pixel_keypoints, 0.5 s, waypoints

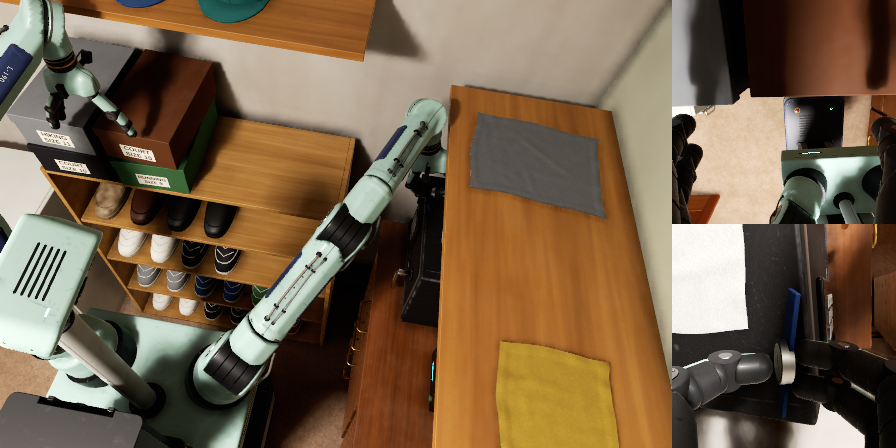R 283 -86 1367, 24 62 75, -91 -13 40, 16, tips 0 -21 158, 15 17 160, -15 17 160. L -589 -242 1164, -7 54 84, 98 17 -3, 152, tips 0 92 177, 15 -91 178, -15 -91 178. Camera 1398, 7 -54 -84

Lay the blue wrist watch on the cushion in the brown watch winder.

R594411503603455504594454501t500503499i500500500m500499500 L239292500
